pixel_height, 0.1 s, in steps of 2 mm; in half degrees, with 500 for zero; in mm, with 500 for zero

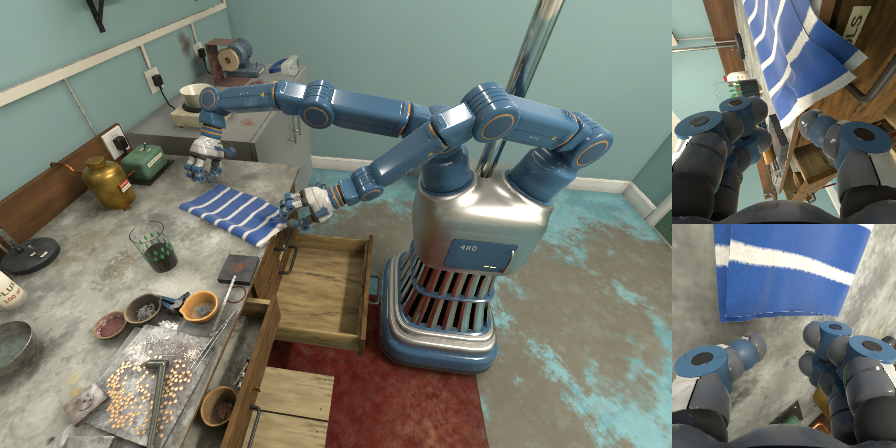R -397 538 780, -24 82 -51, -35 -57 -75, 26, tips 0 -25 116, 15 24 117, -15 24 117. L -117 545 605, -92 36 -18, 35 93 7, 22, tips 0 23 115, 15 -21 117, -15 -21 117. Camera 1342, 0 69 73, 100 -1 0

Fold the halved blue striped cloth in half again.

R202171405498503501501t500500500i500501501m500500500 L295217399500503500501t500500500i500499501m500500500
